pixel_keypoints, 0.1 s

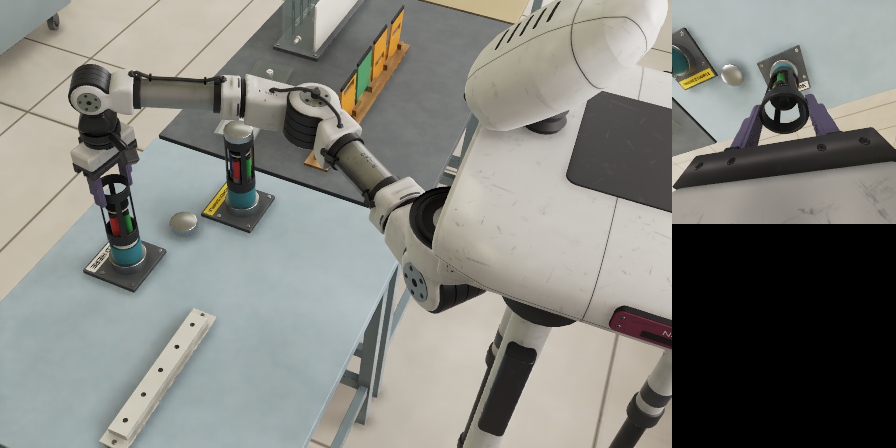R -409 -64 1416, -5 69 72, -52 60 -61, 58. Base. Camera 1205, 5 -69 -72

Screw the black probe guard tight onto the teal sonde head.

R267373501289431500268465502 B500500500
